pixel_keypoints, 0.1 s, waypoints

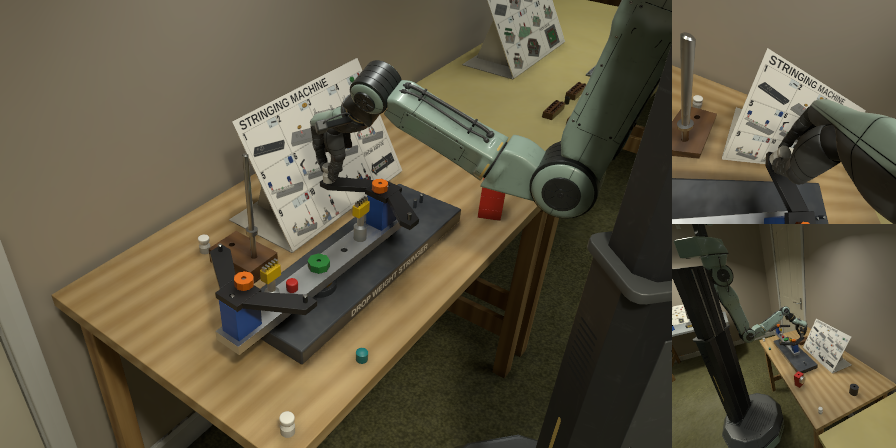R -14 -110 1332, -3 79 62, -47 -55 69, 3, tips 20 41 148, 21 72 149, 9 54 76, -14 51 68. Base. Camera 895, 1 -81 -59

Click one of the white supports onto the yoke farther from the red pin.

R493339501494422502491416499t502523491i504476490m500500500r500500500 B500500501
